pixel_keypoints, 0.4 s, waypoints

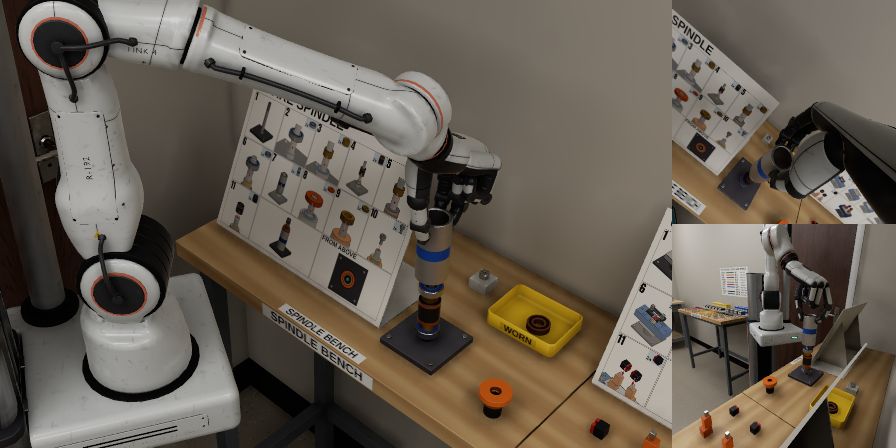R 151 -7 1402, 0 79 62, 58 -50 64, 43, tips 22 31 177, 34 96 178, 9 95 178, -15 61 79, -31 60 73. Base. Camera 1078, 1 -80 -60

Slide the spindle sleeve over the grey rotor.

R603401504590511507607487500t502519497i499490498m500491497r500501500l501500500 B500500500
